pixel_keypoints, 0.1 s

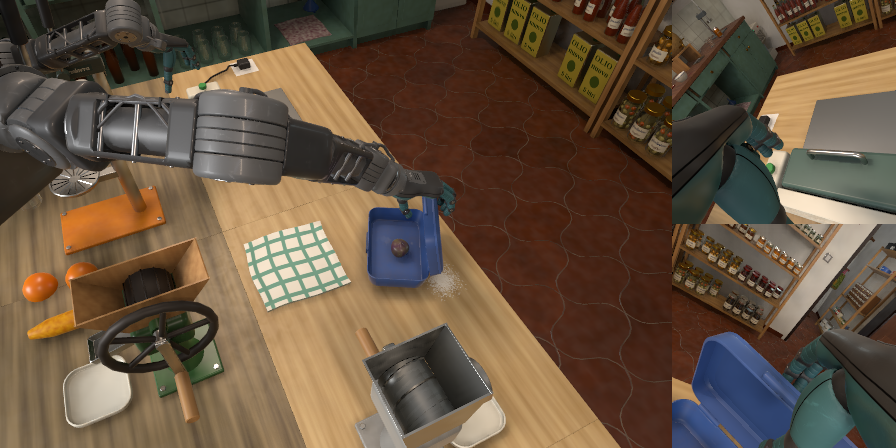R 186 -33 1012, 21 58 78, 95 -30 -4, 58, tips 15 14 125, 21 86 126, 4 87 125, -12 87 122. L -399 -383 1236, 0 63 77, -42 70 -57, 96, tips 15 12 123, 21 -106 124, 4 -106 125, -13 -107 122. Base. Camera 1790, 0 -63 -77

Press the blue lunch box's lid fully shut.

R559427509555488511592466501t499492500i500501500r500500500 L334214500 B500500500
